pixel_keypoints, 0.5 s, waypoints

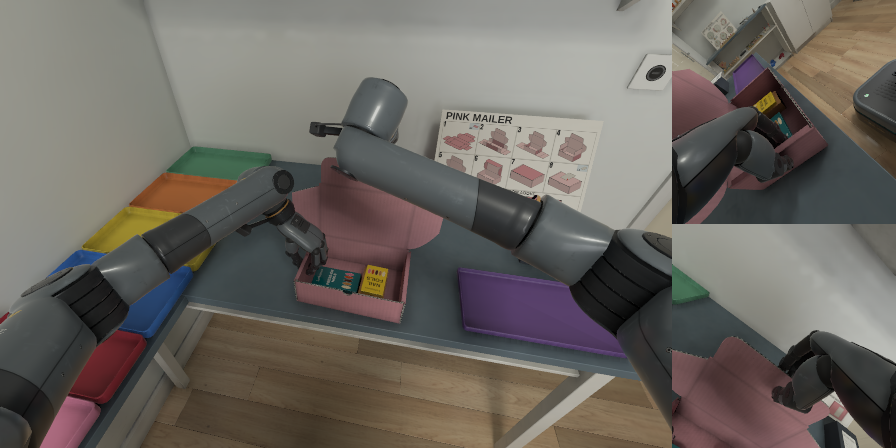R 69 -116 658, 4 63 78, 21 -76 61, 16, tips 17 30 123, 25 63 125, 6 63 124, -14 63 121. L -74 99 747, -8 73 67, -97 -23 13, 4, tips 17 -40 123, 25 -60 125, 6 -60 124, -14 -60 120. Base. Head 9 41. Camera 1402, 0 -75 -66

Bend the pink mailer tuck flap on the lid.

R535338505531422507533409500t500504501i499494500m500496501r500495500 L468508504464562503471564504t504473487i498517493m500509496r500504499 B500500500 E500500
